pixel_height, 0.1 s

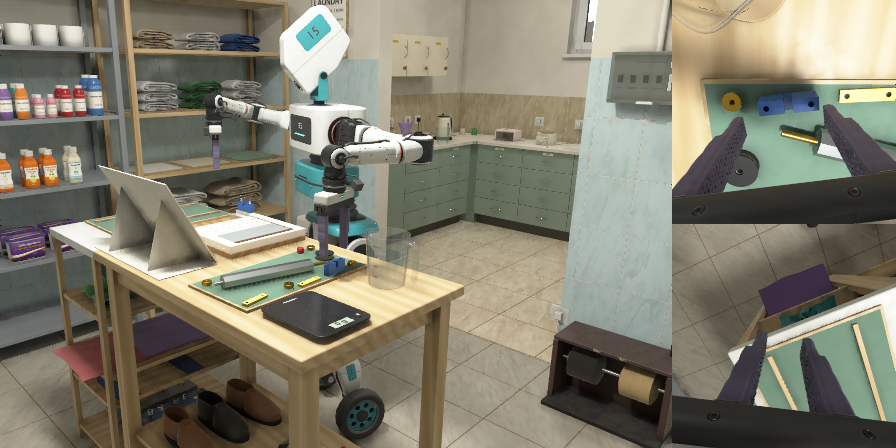R -494 395 2355, -1 100 0, 25 0 -97, 38. L -2 492 1540, 0 100 2, -56 1 -83, 88. Base. Camera 572, 0 26 96, 100 -1 0

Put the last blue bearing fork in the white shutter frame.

R215164177 L334249078499502500500 B500500500
